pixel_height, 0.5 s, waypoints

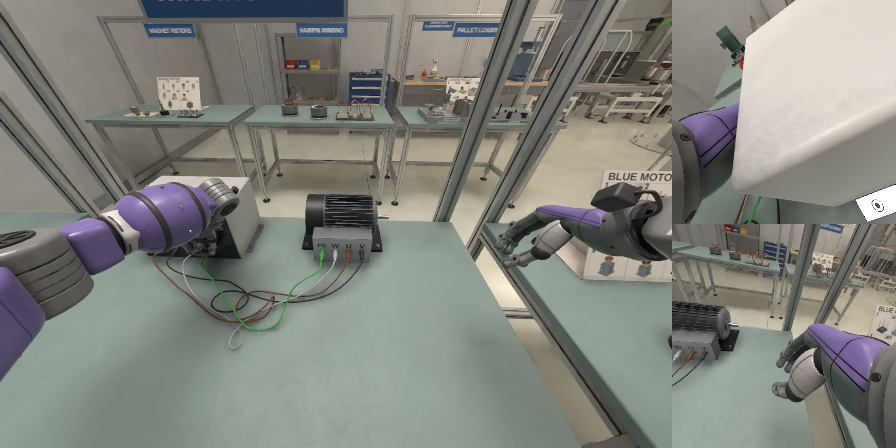R 296 281 268, -34 93 15, 39 0 92, 23, tips 15 28 124, 24 66 125, 6 66 125, -10 40 66. L -369 464 451, 0 100 5, 100 0 1, 6, tips 14 -35 124, 25 -57 126, 6 -55 125, -10 -43 56. Base. Camera 522, 0 63 78, 100 0 0

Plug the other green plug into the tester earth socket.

R508253242500500500499t500500500r500500500 L199248088500500500519t501508500i499490500m500488500r500503510 B500500500
